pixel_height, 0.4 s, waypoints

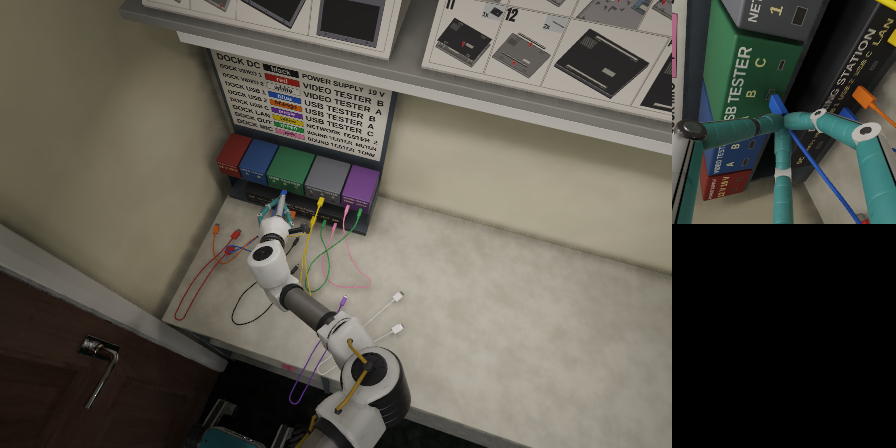R -153 940 568, -3 49 87, -32 82 -47, 0, tips 0 -6 200, 5 3 201, -5 2 201. Base. Camera 1097, 1 88 47, 100 -1 0

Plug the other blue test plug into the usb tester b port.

R280199156t500504498i491495497m510496496 B500500500
